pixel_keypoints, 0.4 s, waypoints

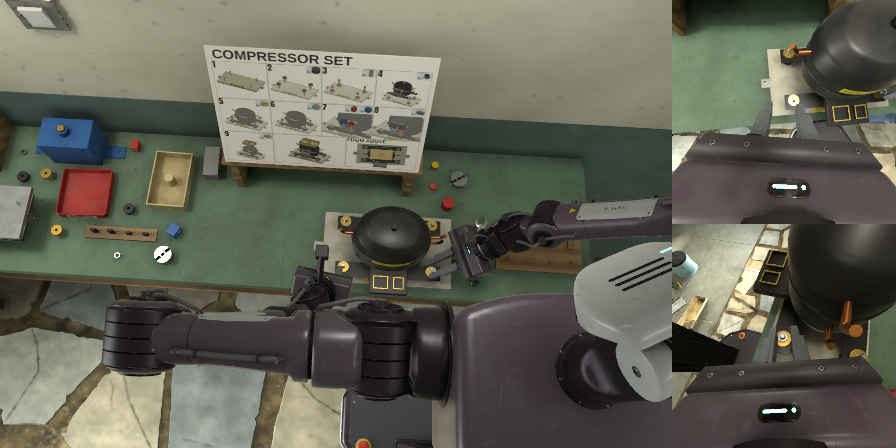R 218 99 1318, -71 40 57, -27 -91 30, 18. L -15 96 1244, 13 -26 96, 97 21 -8, 32. Base. Camera 1339, 0 -32 -95

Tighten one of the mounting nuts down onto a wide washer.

R641535499598574501594555499 L483598500 B500500500
